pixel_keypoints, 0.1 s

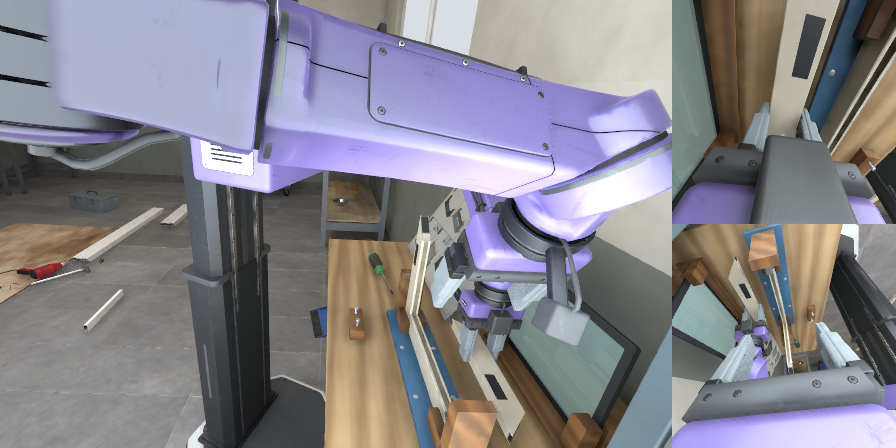R 170 83 390, -5 62 79, -100 -5 -3, 85. L 267 241 617, -5 93 37, -100 -5 -3, 40. Base. Camera 496, 5 -93 -37

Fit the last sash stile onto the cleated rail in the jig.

L655606498628687498654688498 B500500500
